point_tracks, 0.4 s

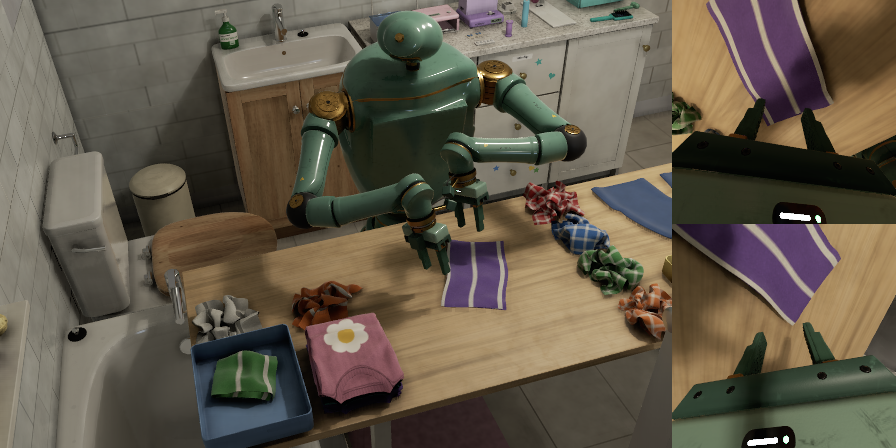R 246 104 1703, 31 84 45, 63 17 -76, 52. L 354 0 1821, 22 89 40, -64 -18 75, 52. Base. Camera 1243, -7 -78 -62
0: (422.5, 224.3, 1.649)
1: (424.4, 262.1, 1.730)
2: (446.0, 268.4, 1.675)
10: (462.9, 181.5, 1.773)
11: (459.1, 220.8, 1.848)
12: (480.5, 225.6, 1.794)
base: (0.000, 0.000, 0.000)

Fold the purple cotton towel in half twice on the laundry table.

0: (428.7, 220.3, 1.660)
1: (429.7, 255.3, 1.748)
2: (445.9, 266.8, 1.688)
10: (480.8, 186.9, 1.752)
11: (472.6, 224.1, 1.834)
12: (489.6, 234.2, 1.775)
